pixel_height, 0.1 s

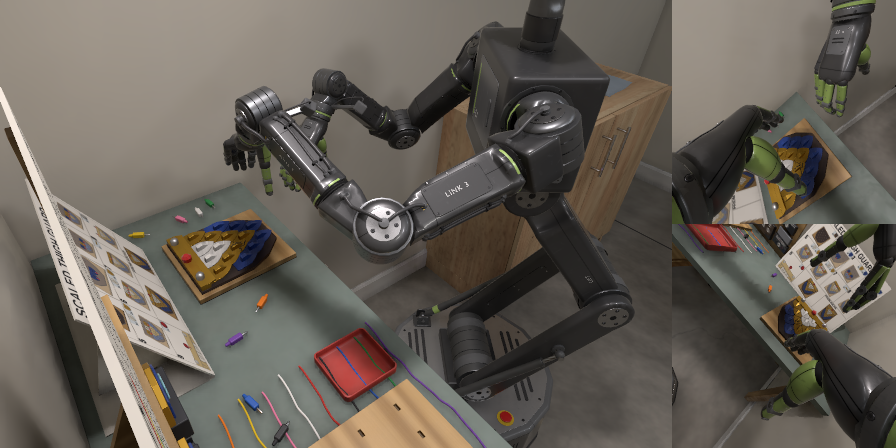R -71 642 993, 0 100 0, -59 0 -81, 96, tips 15 -12 123, 21 106 124, 4 106 125, -13 107 122, -28 104 102. L -173 549 849, 0 100 0, 48 -1 -87, 96, tips 15 12 123, 21 -106 124, 4 -106 125, -13 -107 122, -28 -104 102. Base. Camera 753, -1 63 78, 100 2 0

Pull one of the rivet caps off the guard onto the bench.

R310174111500500500500t500500500 L257175204500500500500 B541492513
